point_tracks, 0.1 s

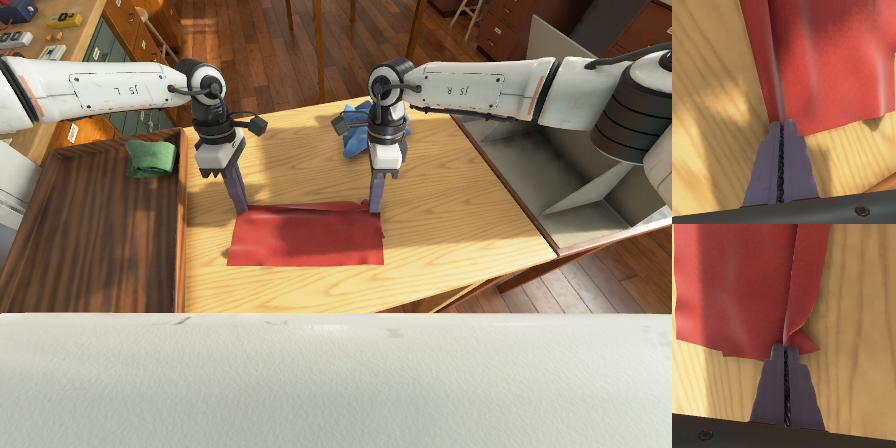R 88 -43 591, 0 71 71, 1 -71 71, 2. L -219 -44 594, 0 71 71, -2 71 -71, 2. Base. Head 0 60. Camera 509, 0 -50 -87
0: (379.6, 158.4, 0.506)
1: (373.5, 207.6, 0.583)
2: (372.6, 201.4, 0.599)
10: (225.4, 158.4, 0.510)
11: (239.6, 207.4, 0.586)
12: (242.2, 201.2, 0.602)
base: (0.000, 0.000, 0.000)
head: (0.001, 1.046)

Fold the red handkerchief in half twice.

0: (379.8, 157.8, 0.507)
1: (373.9, 206.6, 0.585)
2: (373.0, 200.9, 0.599)
10: (224.8, 158.1, 0.510)
11: (239.3, 206.7, 0.588)
12: (241.6, 201.0, 0.602)
